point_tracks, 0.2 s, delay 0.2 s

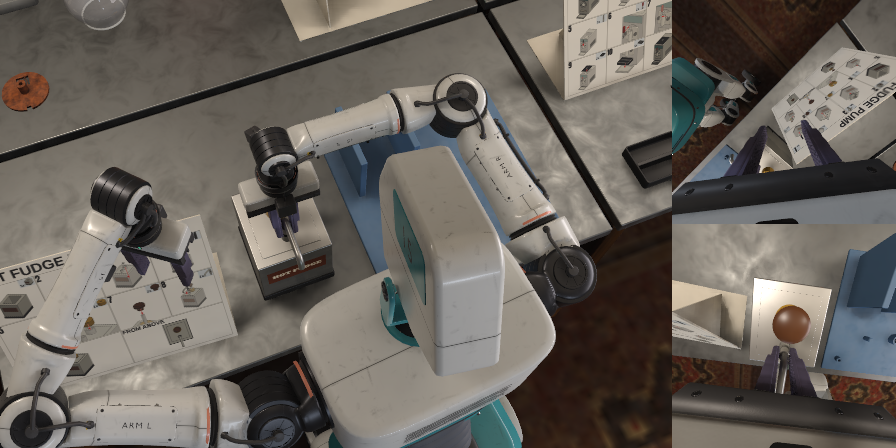R -93 6 1385, 2 46 89, 94 -31 14, 18. L -271 75 1187, 1 43 90, -96 -24 12, 63. Base. Camera 1460, -1 -43 -90
0: (279.5, 194.4, 1.278)
1: (275.2, 229.4, 1.382)
2: (294.6, 222.9, 1.387)
10: (146.2, 239.5, 1.078)
11: (139.5, 263.9, 1.192)
12: (188.7, 276.7, 1.182)
base: (0.000, 0.000, 0.000)

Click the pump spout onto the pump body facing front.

0: (280.4, 196.2, 1.285)
1: (280.7, 229.5, 1.391)
2: (290.9, 226.1, 1.393)
10: (146.3, 239.6, 1.078)
11: (139.6, 263.9, 1.192)
12: (188.8, 276.7, 1.182)
